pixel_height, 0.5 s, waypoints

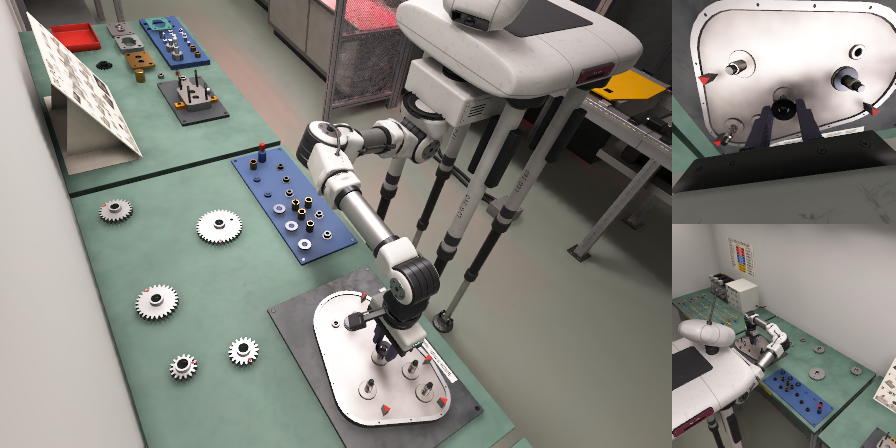R 198 770 410, 0 100 0, -52 0 85, 33. Base. Camera 832, 9 72 69, 99 -13 0

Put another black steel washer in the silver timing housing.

R381351037500500500467 B500500500
